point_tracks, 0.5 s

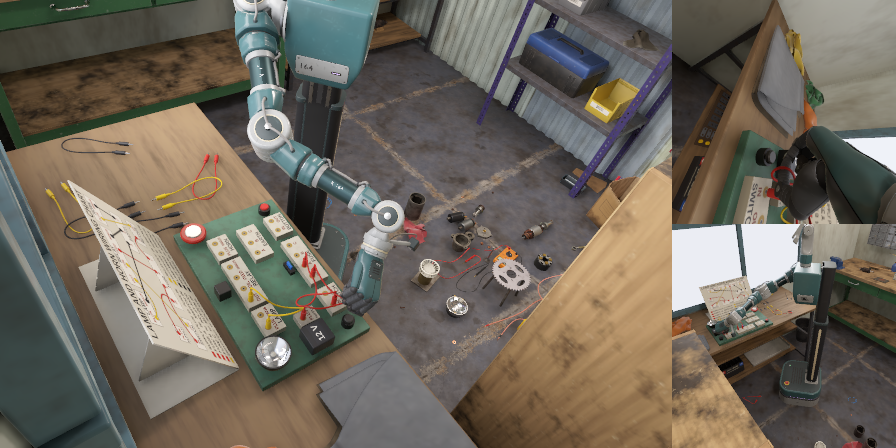R 22 183 1114, -63 59 51, 18 75 -64, 0, tips 18 40 107, 20 49 107, 7 45 65, -10 42 57, -21 41 52. Base. Camera 1791, 14 -66 -74
0: (380.7, 275.8, 1.053)
1: (343.8, 300.7, 1.120)
2: (345.5, 308.3, 1.108)
3: (0.018, 0.040, 0.107)
4: (0.020, 0.049, 0.107)
5: (0.007, 0.045, 0.065)
6: (-0.010, 0.042, 0.057)
7: (-0.021, 0.041, 0.052)
base: (0.000, 0.000, 0.000)

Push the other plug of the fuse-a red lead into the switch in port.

0: (379.3, 265.1, 1.086)
1: (339.4, 294.7, 1.130)
2: (343.2, 301.8, 1.118)
3: (0.018, 0.044, 0.105)
4: (0.020, 0.044, 0.105)
7: (-0.021, 0.040, 0.053)
